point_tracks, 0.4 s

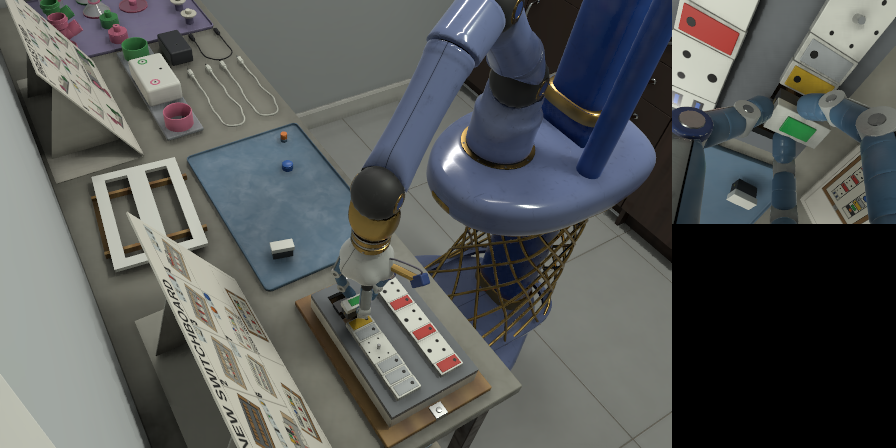R 43 125 1013, -6 67 74, -87 34 -37, 21, tips 0 -17 146, 17 9 146, -16 9 146. Base. Camera 927, 5 -67 -74
0: (367.3, 252.2, 0.924)
1: (370.7, 292.6, 1.020)
2: (350.0, 301.9, 1.005)
3: (0.000, -0.017, 0.146)
4: (0.017, 0.009, 0.146)
5: (-0.016, 0.009, 0.146)
base: (0.000, 0.000, 0.000)

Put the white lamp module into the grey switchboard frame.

0: (366.7, 254.9, 0.928)
1: (366.5, 296.5, 1.022)
2: (353.3, 302.4, 1.013)
3: (0.000, -0.011, 0.143)
4: (0.008, 0.005, 0.142)
5: (-0.007, 0.005, 0.141)
